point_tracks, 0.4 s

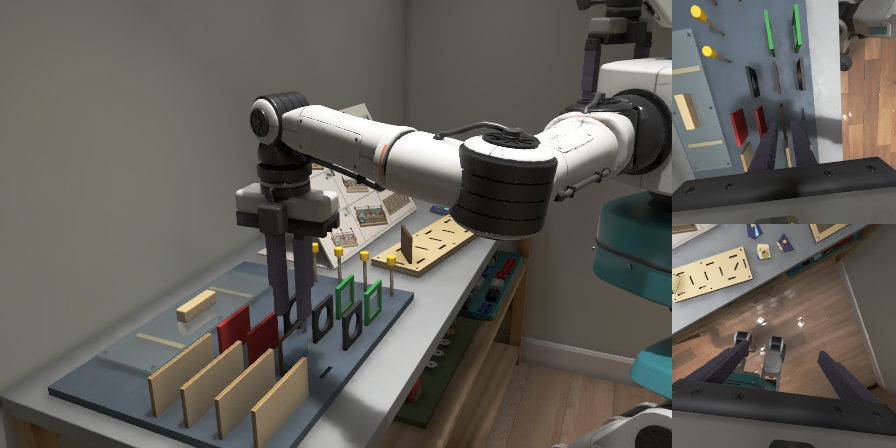R 557 -243 1204, 2 94 33, 88 -18 45, 128. L -59 114 816, 3 94 34, 90 12 -42, 24. Base. Camera 483, -2 -94 -34
0: (618.4, 41.1, 1.164)
1: (585.0, 106.3, 1.171)
2: (634.0, 99.9, 1.237)
10: (286.9, 223.8, 0.775)
11: (306.0, 308.9, 0.807)
12: (278.2, 303.1, 0.825)
base: (0.000, 0.000, 0.000)

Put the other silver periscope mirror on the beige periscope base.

0: (618.4, 41.0, 1.164)
1: (585.1, 106.2, 1.171)
2: (634.1, 99.7, 1.237)
10: (286.6, 230.0, 0.777)
11: (305.3, 314.8, 0.808)
12: (277.6, 308.9, 0.827)
